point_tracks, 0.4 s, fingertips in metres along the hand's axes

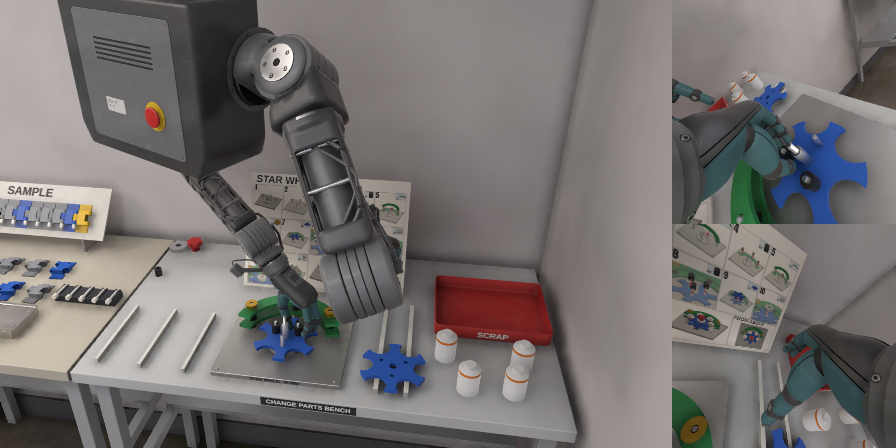R 92 115 1297, 1 88 48, 63 -38 68, 96, tips 15 -9 124, 23 103 125, 6 104 125, -10 40 66. L -85 232 1296, 2 89 46, -88 -20 43, 26, tips 15 -26 124, 24 -67 126, 6 -67 125, -10 -41 60. Base. Camera 860, 0 -88 -48
0: (377.0, 227.7, 1.239)
1: (360.2, 285.9, 1.257)
2: (390.1, 263.2, 1.336)
3 thumb: (0.015, -0.009, 0.124)
4 index: (0.023, 0.103, 0.125)
5 middle: (0.006, 0.104, 0.125)
6 ring: (-0.010, 0.040, 0.066)
10: (294.5, 281.3, 1.241)
11: (288.6, 323.3, 1.306)
12: (306.2, 329.0, 1.286)
13 thumb: (0.015, -0.026, 0.124)
14 index: (0.024, -0.067, 0.126)
15 middle: (0.006, -0.067, 0.125)
16 ring: (-0.010, -0.041, 0.060)
base: (0.000, 0.000, 0.000)

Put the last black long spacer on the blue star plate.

0: (376.9, 227.6, 1.239)
1: (360.2, 285.9, 1.257)
2: (390.1, 263.1, 1.336)
6 ring: (-0.010, 0.040, 0.065)
10: (289.9, 268.3, 1.232)
11: (283.2, 311.2, 1.297)
12: (303.0, 316.8, 1.277)
13 thumb: (0.015, -0.024, 0.124)
14 index: (0.024, -0.070, 0.126)
15 middle: (0.006, -0.070, 0.125)
16 ring: (-0.010, -0.040, 0.065)
